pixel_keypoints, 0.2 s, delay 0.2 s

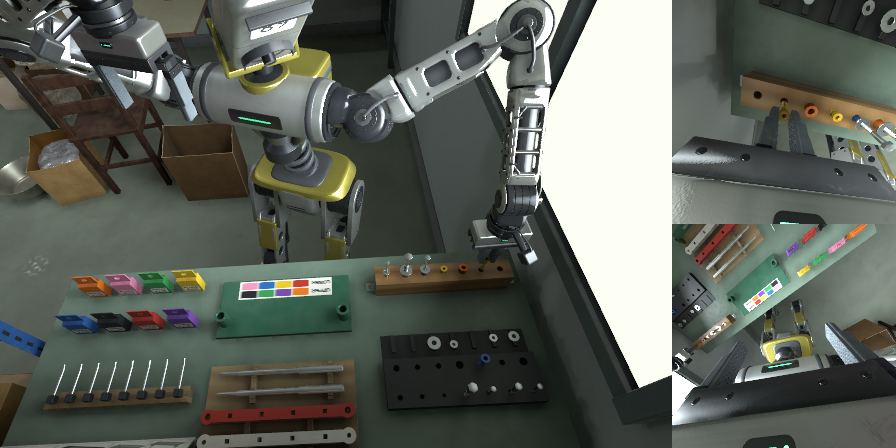R -276 -182 572, 6 59 81, -94 -23 24, 110. L 349 77 864, 6 59 81, -100 8 2, 15. Base. Camera 881, -6 -59 -81

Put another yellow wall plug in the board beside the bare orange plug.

R278202500 L663507511643552509652551510 B500500500
